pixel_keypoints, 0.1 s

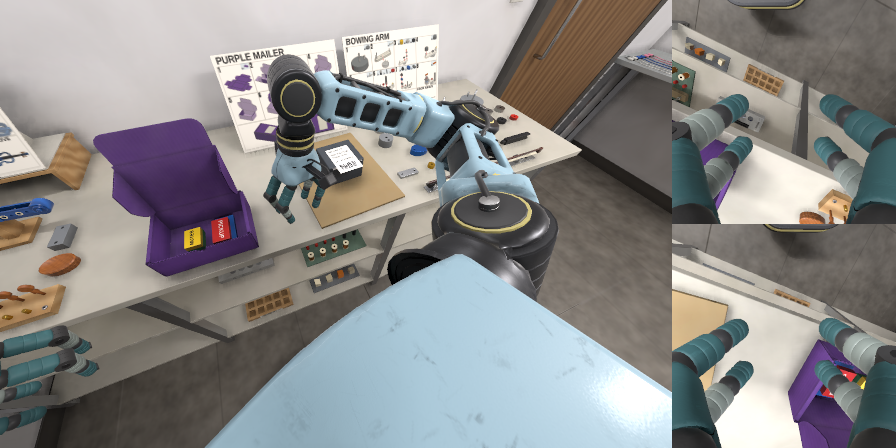R -80 -40 471, -10 65 75, -69 50 -52, 50, tips 18 -33 131, 19 33 131, -19 33 131, -19 -33 131. L -373 207 298, 10 49 87, -69 66 -29, 50, tips 19 33 131, 19 -33 131, -19 -33 131, -19 33 131. Base. Head -45 55. Camera 540, 0 -57 -82

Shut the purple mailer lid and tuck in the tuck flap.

R459395501473460497449481504t500500500i500500500m500500500r500500500 L101752500190767498250695502i500499501m500501500r500500500 B513528428 E501500
